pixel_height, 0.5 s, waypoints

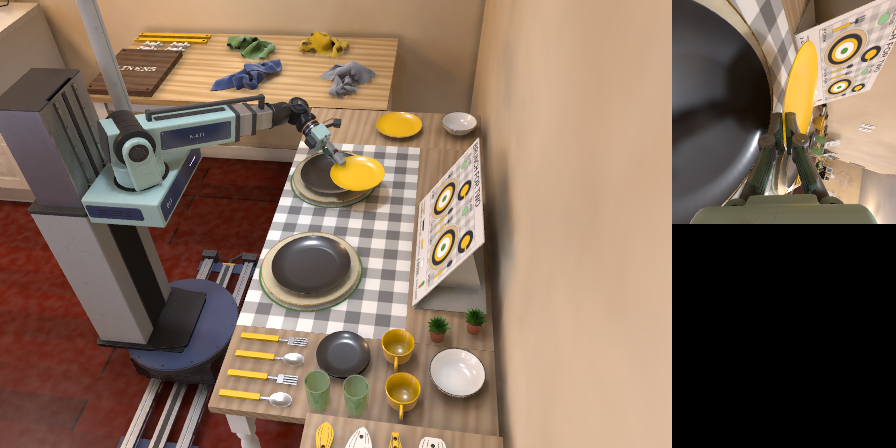R -34 1084 1455, 61 46 -64, 31 -89 -34, 3. Camera 1181, -3 68 73, 100 4 0

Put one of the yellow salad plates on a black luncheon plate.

R318200105499547500497
